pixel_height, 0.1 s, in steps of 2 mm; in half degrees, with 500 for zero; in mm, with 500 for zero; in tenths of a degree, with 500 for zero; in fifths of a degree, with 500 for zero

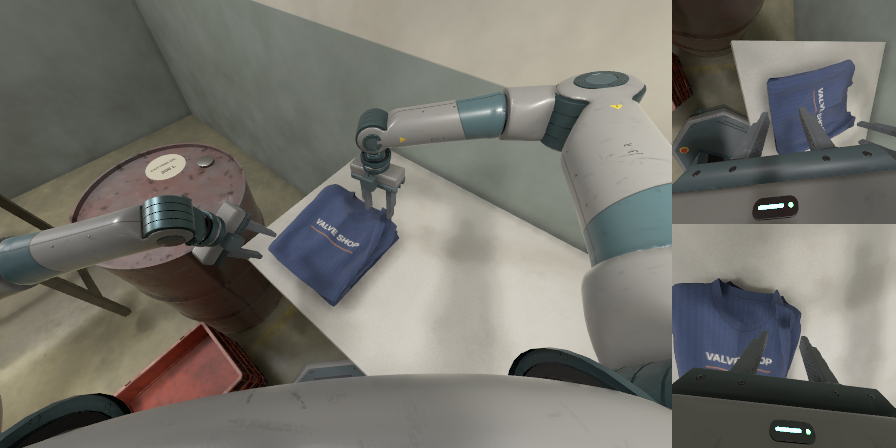R 126 575 452, 18 98 -2, 79 -16 -59, 60. L -188 569 332, 35 88 34, 55 -48 69, 56. Base. Head -5 55. Camera 1559, 0 82 57, 100 0 0

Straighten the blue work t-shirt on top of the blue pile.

R382205486501506502500 L263243495 B500500500 E499500
